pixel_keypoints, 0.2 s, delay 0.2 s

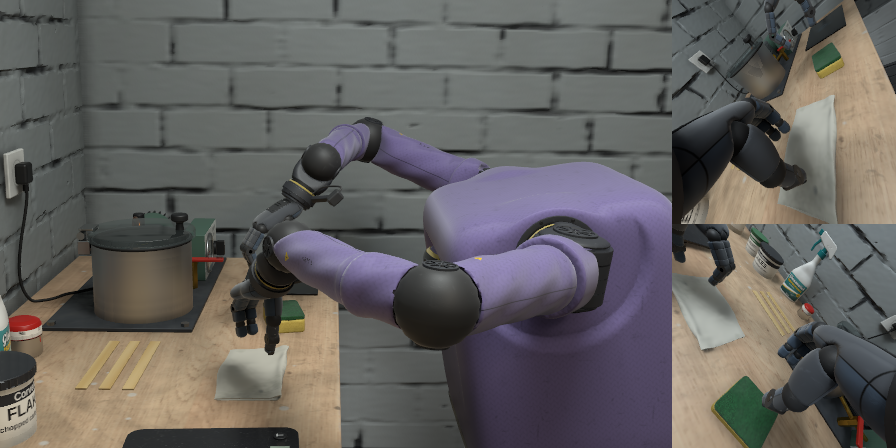R -113 70 1493, -3 98 20, -91 6 -42, 50, tips 16 7 106, 26 73 107, 7 73 107. L -117 169 1265, -7 95 30, 59 28 -76, 51, tips 17 -7 106, 26 -73 107, 7 -73 107. Camera 517, 1 -98 -22

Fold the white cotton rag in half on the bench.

R436458501455554502416559501t500500500i500500500m500500500 L415557527418682515414654528t500500500i500500500m500500500
